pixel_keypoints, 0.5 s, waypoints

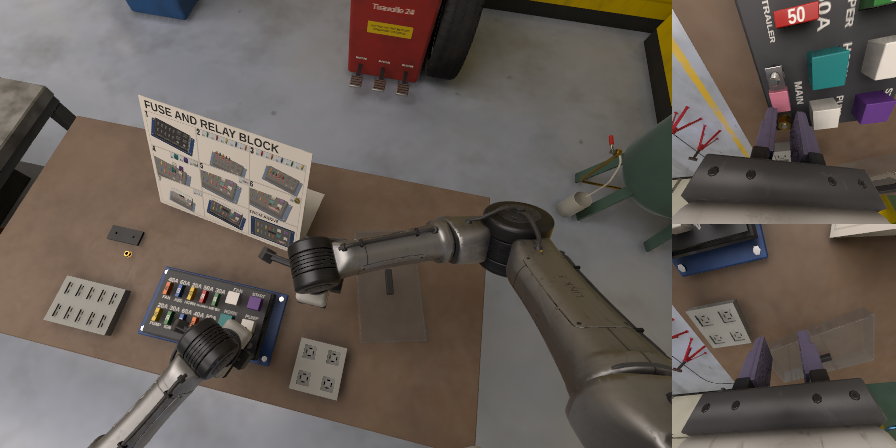R -35 128 655, 0 37 93, 22 -91 36, 35. L -211 268 690, 0 36 93, 55 -78 30, 20. Base. Head -11 69. Camera 1660, 0 -36 -93

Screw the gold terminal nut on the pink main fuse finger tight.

R478572500479610500485572500 L384683499405677495400689503 B500501500 E500500
